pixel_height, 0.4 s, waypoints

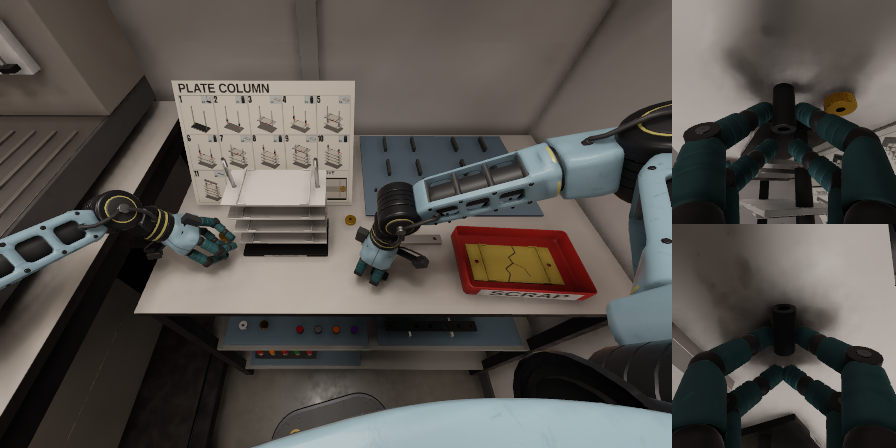R 79 559 293, -9 99 5, -46 0 -89, 12, tips 19 -14 131, 19 15 130, -19 5 128, -19 -7 128. L -254 539 340, 54 81 22, -37 0 93, 15, tips 18 15 131, 19 -16 131, -19 -12 131, -19 12 131. Base. Camera 576, 0 80 60, 100 0 0

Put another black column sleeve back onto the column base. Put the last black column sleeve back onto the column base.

R370265027499500500488t500509497i500486494m500494497r500506497 L224244041500500500485t500488496i500518493m500511494r500488494 B500500500
